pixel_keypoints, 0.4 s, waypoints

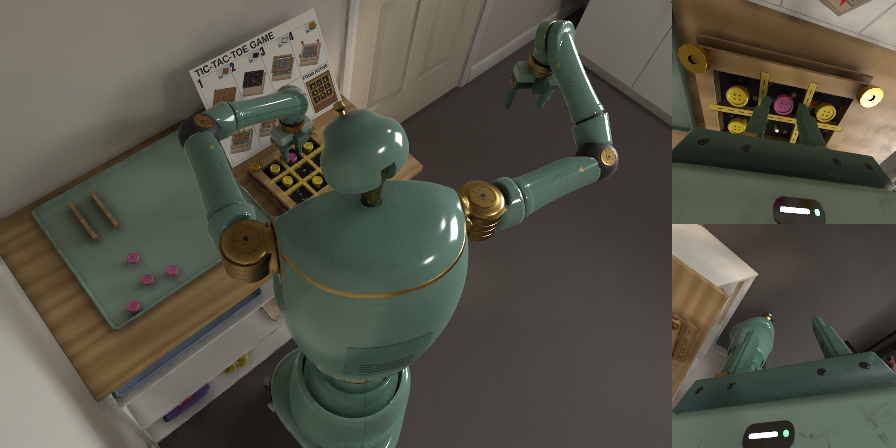R 479 -308 1508, -6 52 85, 100 -2 8, 75. L -124 -198 1675, -6 52 85, 74 -55 38, 37. Base. Camera 1386, 5 -53 -85

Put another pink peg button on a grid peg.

R702266500 L448346482457382483441396483 B500500500
